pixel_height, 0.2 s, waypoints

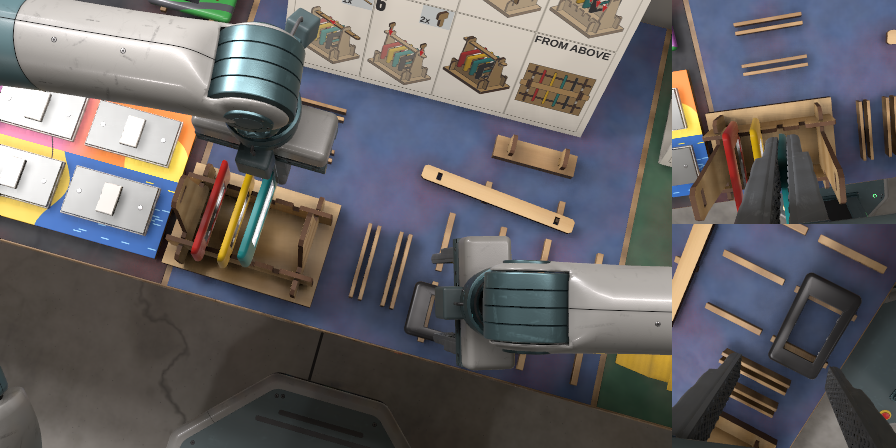R 145 909 105, -11 98 14, 2 14 -99, 81. L -53 838 241, 0 100 0, 96 0 -28, 7. Base. Camera 1001, 2 98 21, 100 -2 0

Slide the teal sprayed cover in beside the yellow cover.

R456310068487525492500 L270176121498500492493 B500500500
